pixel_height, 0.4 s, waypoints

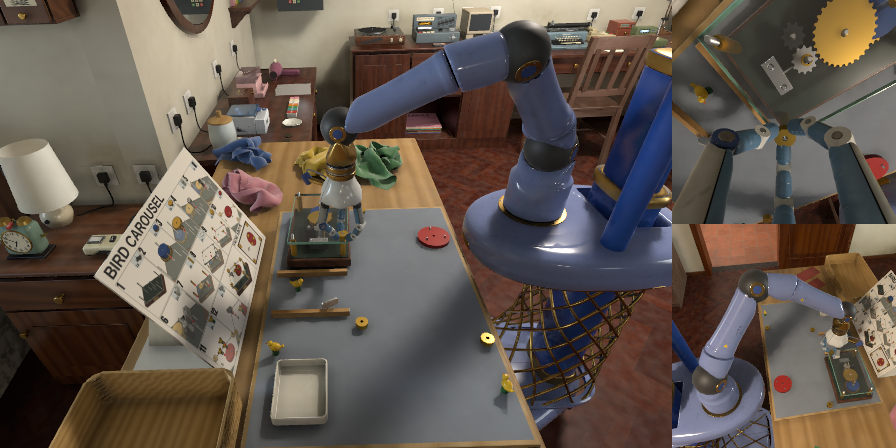R -1 551 730, 0 100 0, 89 0 45, 17, tips 0 -15 145, 16 4 145, -15 8 146. Base. Camera 648, -2 58 81, 100 3 0

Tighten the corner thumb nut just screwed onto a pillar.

R342232097500501500501t500499500i501500500m499501500 B500500500
